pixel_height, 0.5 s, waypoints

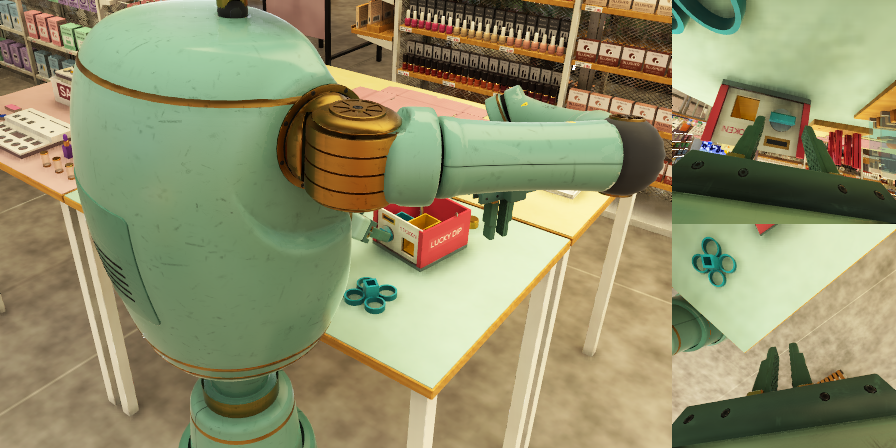R 271 608 983, 0 100 0, 91 0 42, 16. L 80 762 1228, 61 59 53, -65 0 76, 52. Base. Camera 831, 0 52 85, 100 0 0

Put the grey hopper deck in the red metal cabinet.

R494229223500500500500 L340203125484442511492 B500500500
